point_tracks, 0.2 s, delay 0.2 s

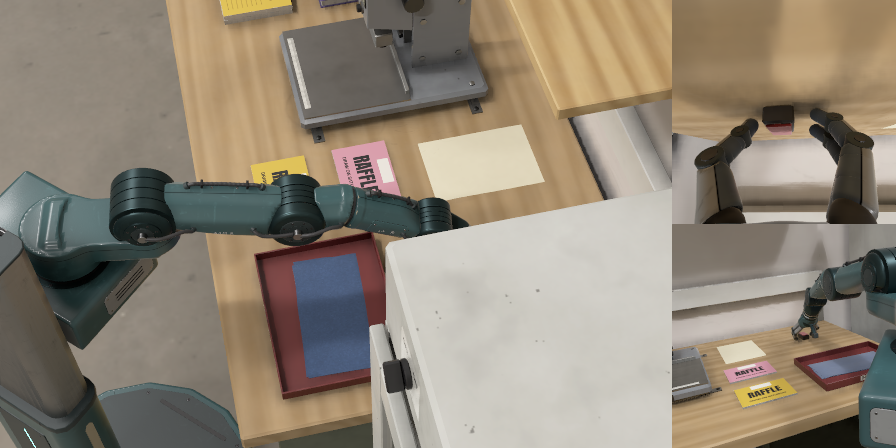R 307 79 1981, 66 36 66, -16 -79 59, 52, tips 0 -34 122, 10 33 123, -10 33 123. Camera 2556, -4 -59 -81
0: (469.1, 244.6, 1.902)
1: (513.6, 284.7, 1.960)
2: (503.3, 251.4, 2.002)
3: (0.000, -0.034, 0.122)
4: (0.010, 0.033, 0.123)
5: (-0.010, 0.033, 0.123)

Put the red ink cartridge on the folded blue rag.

0: (469.3, 246.9, 1.901)
1: (512.8, 283.7, 1.964)
2: (504.4, 256.7, 1.998)
3: (0.000, -0.026, 0.122)
4: (0.010, 0.025, 0.123)
5: (-0.010, 0.025, 0.123)
